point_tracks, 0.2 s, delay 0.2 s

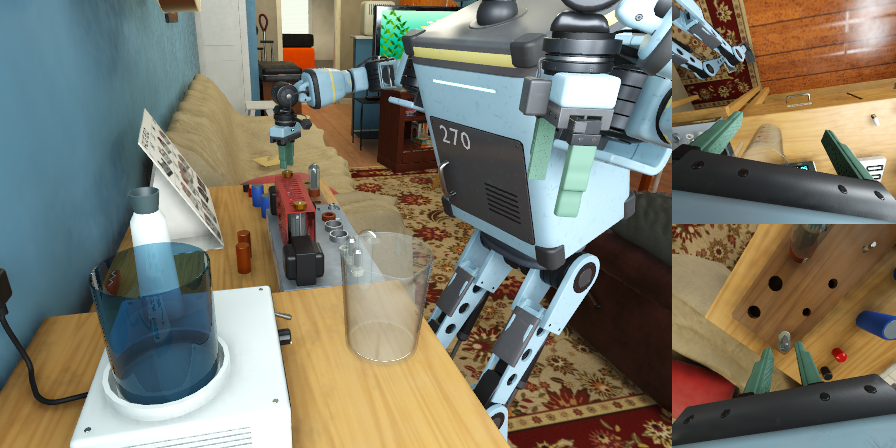R -154 -191 1442, -1 92 40, -41 36 -84, 30. L 238 -43 511, -1 92 40, -15 40 -91, 110. Base. Camera 496, 1 -92 -40
0: (284.5, 123.6, 1.393)
1: (289.8, 160.1, 1.463)
2: (281.8, 164.1, 1.421)
10: (574.1, 70.8, 0.463)
11: (568.0, 205.3, 0.452)
12: (535.6, 167.4, 0.570)
base: (0.000, 0.000, 0.000)

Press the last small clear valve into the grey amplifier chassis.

0: (284.2, 131.2, 1.403)
1: (289.7, 166.9, 1.475)
2: (281.1, 171.4, 1.429)
10: (574.1, 70.7, 0.463)
11: (568.0, 205.3, 0.452)
12: (535.6, 167.3, 0.570)
